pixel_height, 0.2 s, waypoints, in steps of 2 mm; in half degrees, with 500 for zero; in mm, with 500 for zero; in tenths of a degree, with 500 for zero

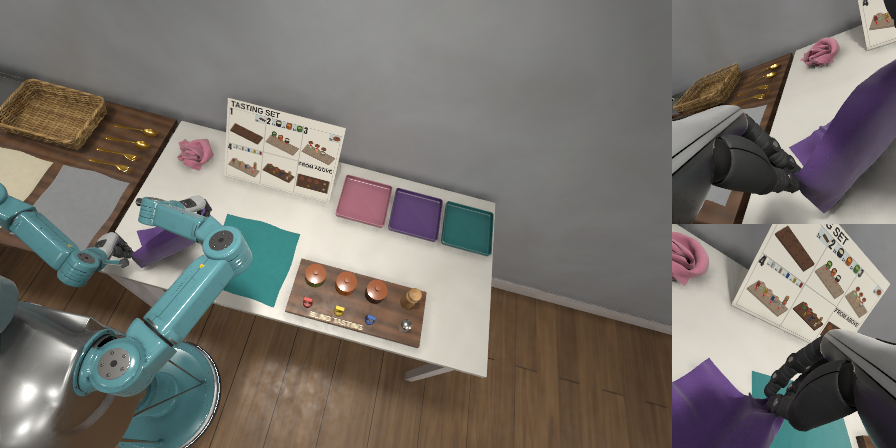R -340 1097 565, 0 100 0, 67 0 75, 0, tips 16 44 122, 26 53 125, 4 52 123. L -528 1098 433, 19 98 8, 34 0 -94, 0, tips 12 -42 125, 22 -47 125, 4 -48 126. Base. Camera 2051, 9 89 46, 100 -10 0

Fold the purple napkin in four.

R199218475t503520490i494486494m500495498 L128252476t507468486i497518491m501512493 B500500500
